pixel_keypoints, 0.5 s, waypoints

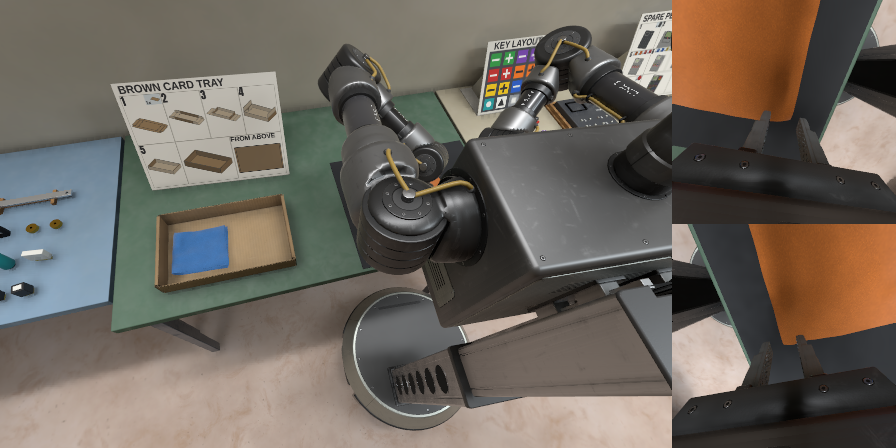R 374 -15 925, -4 48 88, -26 -85 45, 34. L 162 27 892, -4 47 88, 23 86 -45, 37. Base. Camera 1606, 4 -48 -88

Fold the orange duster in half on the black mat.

R643456505630503503620475506 L566482499559527500553501499 B500500500
